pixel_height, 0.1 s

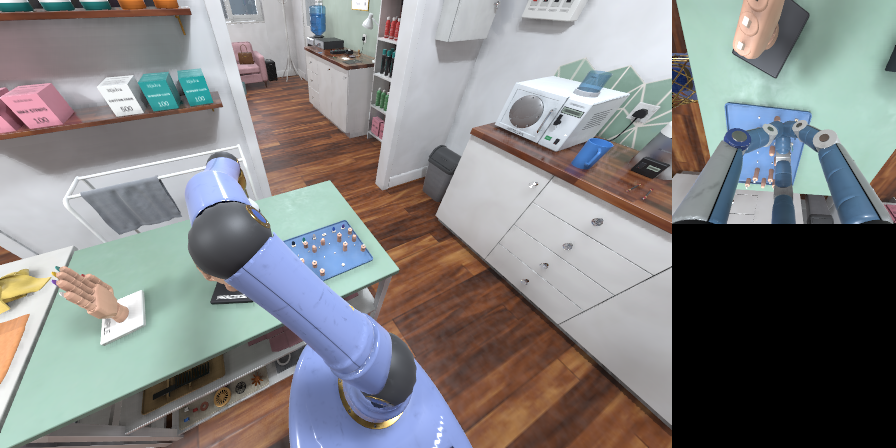R -267 546 471, 0 100 1, -5 -1 100, 0, tips 0 -8 147, 5 2 147, -8 4 147. Base. Camera 731, 0 72 69, 100 0 0

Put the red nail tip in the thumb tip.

R239237199499466500500t500502499i497499498m505496497
